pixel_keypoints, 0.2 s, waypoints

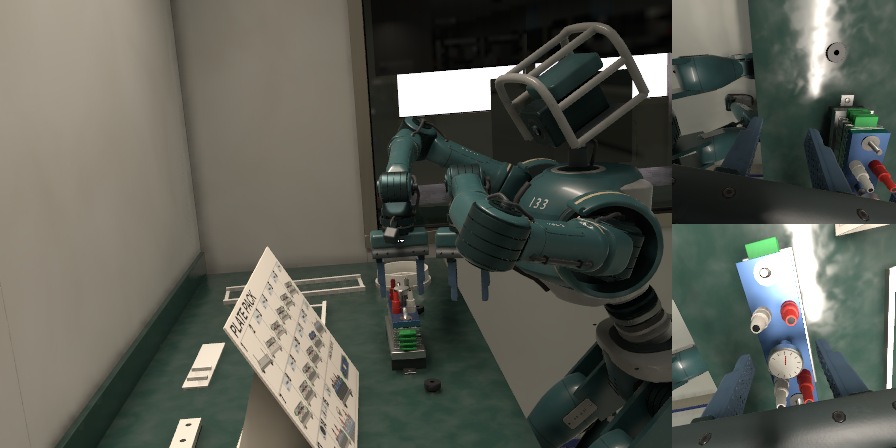R 133 131 1468, 8 97 21, -100 8 2, 64. L 246 127 1341, 8 97 21, -97 2 26, 44. Base. Camera 1365, -8 -97 -21

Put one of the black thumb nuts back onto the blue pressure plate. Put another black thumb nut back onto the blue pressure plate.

R560486499580570499548574499 L629507500 B500500500
